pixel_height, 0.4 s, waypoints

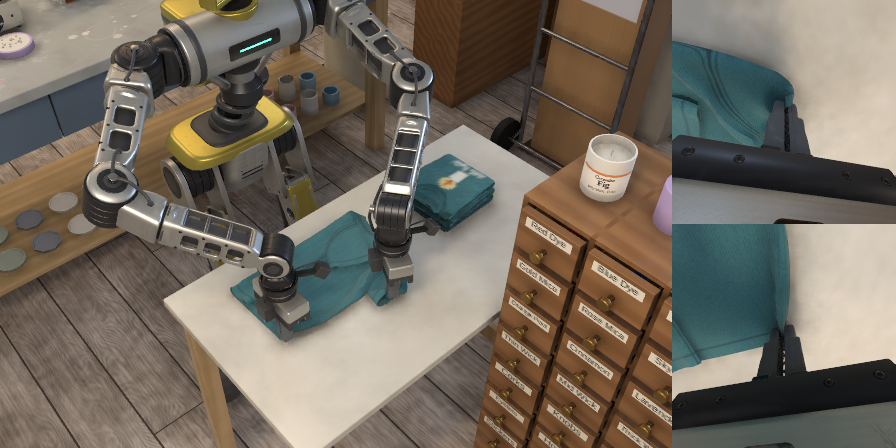R -124 1121 867, 1 100 -1, 63 -2 -77, 4. L 83 1116 964, 1 100 -1, 24 -2 -97, 2. Base. Camera 1139, -2 70 72, 100 2 0

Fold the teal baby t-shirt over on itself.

R283328026496499496502 L389279045496492498498
